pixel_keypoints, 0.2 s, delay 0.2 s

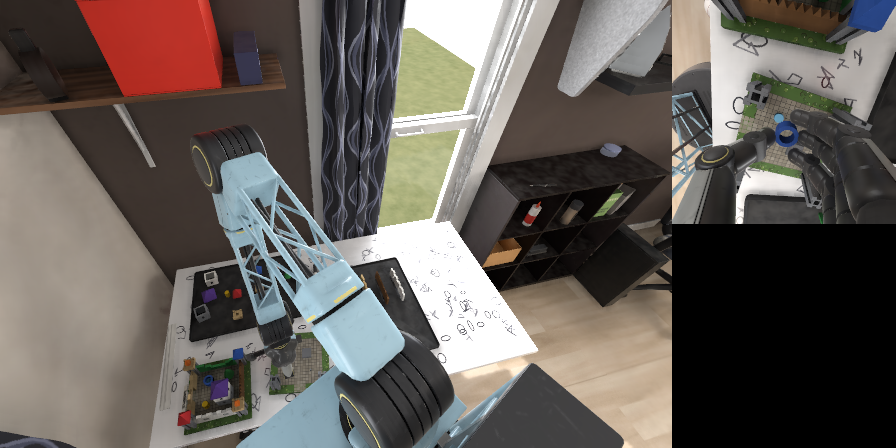R -170 458 1028, -2 66 75, -35 -71 62, 27, tips 0 -23 176, 30 16 177, 0 28 179, -30 17 178. Base. Camera 1161, 0 -69 -72

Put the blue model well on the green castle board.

R449695530454719532451706522t500504499i500501501m500494498r500501500 B500500500
